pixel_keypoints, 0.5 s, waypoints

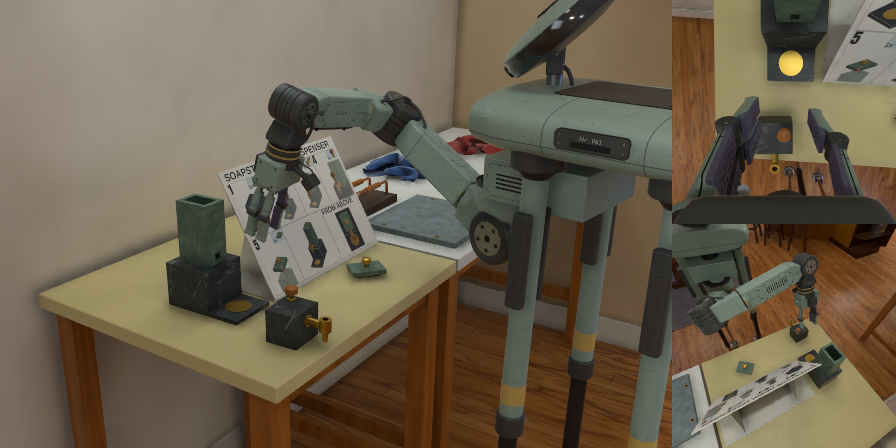R -134 1 1476, -24 86 45, 52 -28 81, 51. Base. Camera 718, 0 -94 -34

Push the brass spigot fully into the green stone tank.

R515526457487616460506597459 B500500500
